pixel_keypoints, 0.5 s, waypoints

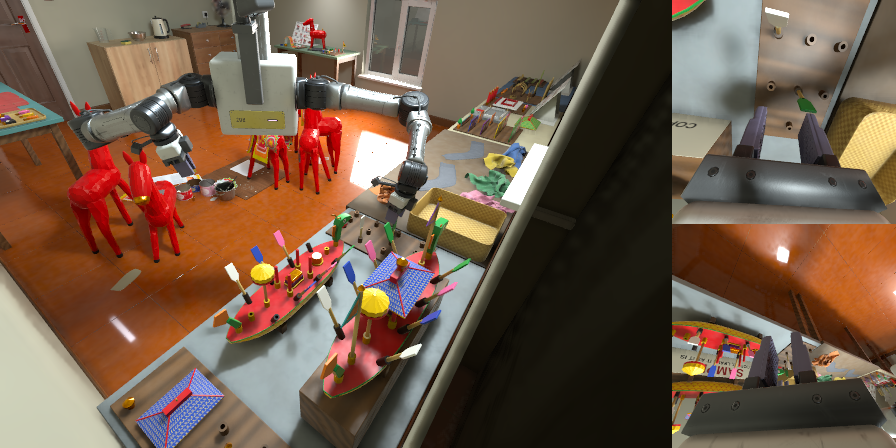R -439 -161 941, 19 67 71, -20 -69 70, 20. L 200 -30 1088, -19 70 69, 59 -48 65, 41. Base. Camera 1552, 4 -79 -62

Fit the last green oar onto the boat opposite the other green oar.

R328364500350424497352411503 L570455555562488550555500552 B500500500
